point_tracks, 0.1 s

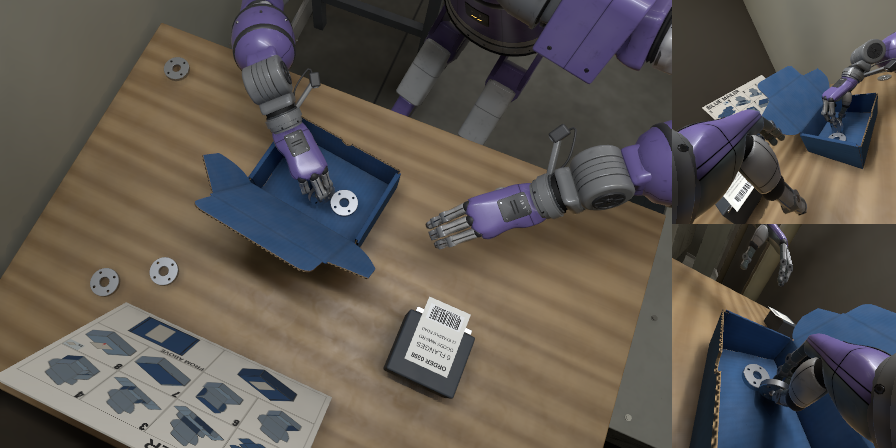R -31 -68 1007, 16 57 81, 40 71 -58, 8, tips 15 33 125, 25 56 126, 7 58 125, -10 43 56. L 203 -9 866, -29 20 94, 90 -27 34, 89, tips 15 5 124, 21 -99 125, 4 -99 125, -13 -99 122. Base. Camera 1792, -1 -29 -96
0: (305.9, 144.0, 0.910)
1: (315.7, 182.4, 1.016)
2: (321.4, 192.5, 0.999)
3: (0.015, 0.033, 0.125)
4: (0.025, 0.056, 0.126)
5: (0.007, 0.058, 0.125)
6: (-0.010, 0.043, 0.056)
10: (502.7, 200.0, 0.753)
11: (486.4, 209.0, 0.884)
12: (431.4, 226.9, 0.847)
13: (0.015, 0.005, 0.124)
14: (0.021, -0.099, 0.125)
15: (0.004, -0.099, 0.125)
16: (-0.013, -0.099, 0.122)
base: (0.000, 0.000, 0.000)

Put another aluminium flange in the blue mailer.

0: (305.8, 144.1, 0.910)
1: (314.7, 180.7, 1.019)
2: (322.5, 194.4, 0.996)
3: (0.015, 0.028, 0.125)
4: (0.025, 0.063, 0.126)
5: (0.007, 0.063, 0.125)
6: (-0.010, 0.042, 0.059)
10: (502.7, 200.0, 0.753)
11: (486.4, 209.0, 0.884)
12: (431.5, 226.9, 0.847)
14: (0.021, -0.098, 0.125)
16: (-0.013, -0.100, 0.122)
